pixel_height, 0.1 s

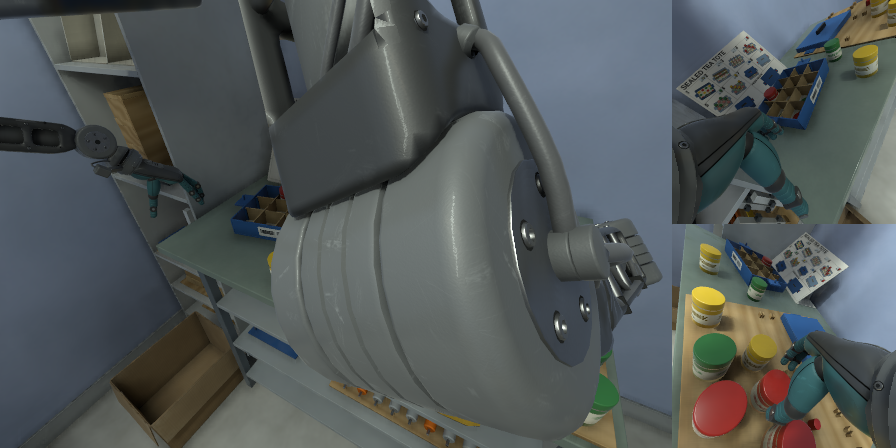R 255 445 357, 0 100 0, -27 0 96, 67, tips 15 7 125, 23 90 126, 6 88 125, -10 41 65. L -438 418 679, 0 100 0, -86 0 -50, 96, tips 15 12 123, 21 -106 124, 4 -106 125, -13 -107 122. Base. Camera 532, -3 59 81, 100 5 0

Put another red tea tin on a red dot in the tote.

R489305076500500500497t500500499i500501500m500499500r500500501 L177205114 B500500500
